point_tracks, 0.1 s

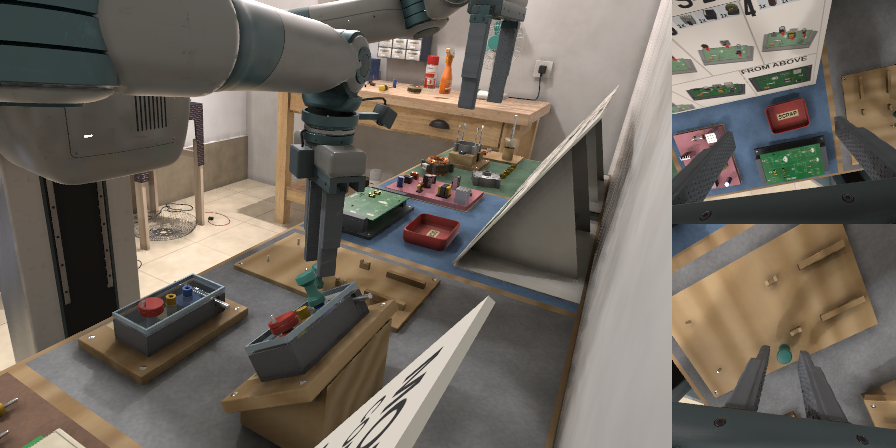R -23 49 650, -8 92 38, 41 38 -83, 37. L 236 -204 762, -8 92 38, -57 27 -78, 128. Camera 342, 8 -92 -38
0: (324.8, 174.6, 0.604)
1: (311.0, 249.6, 0.673)
2: (326.6, 267.8, 0.626)
10: (497.0, 15.8, 0.717)
11: (465.2, 99.8, 0.704)
12: (495.3, 94.2, 0.819)

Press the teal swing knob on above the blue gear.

0: (324.4, 182.0, 0.608)
1: (310.8, 255.9, 0.677)
2: (326.3, 274.5, 0.629)
10: (496.8, 15.7, 0.716)
11: (465.1, 99.8, 0.704)
12: (495.3, 94.1, 0.819)
